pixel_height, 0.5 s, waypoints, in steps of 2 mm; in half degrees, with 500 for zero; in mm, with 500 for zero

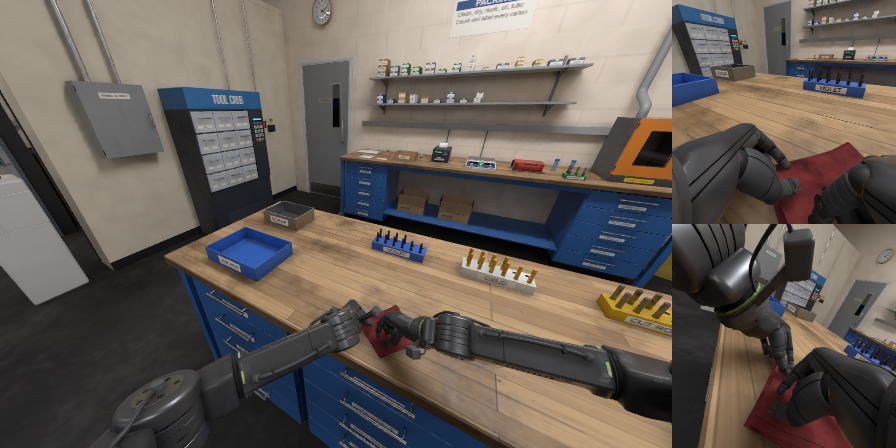R 117 530 379, -39 92 6, -35 -21 91, 4, tips 13 28 104, 13 51 106, 5 37 62, -8 34 55, -18 33 50. L 88 536 444, 59 77 22, 34 0 -94, 6, tips 13 -26 105, 13 -52 105, 6 -37 62, -8 -34 55, -17 -33 50. Camera 1431, 0 46 89, 100 0 0

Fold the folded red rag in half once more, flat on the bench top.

R381338452500500500511t500490501i500508500m500500500r500500500l500500500 L366316451500500500513t497511499i499490499m500500499r500500500l499500499
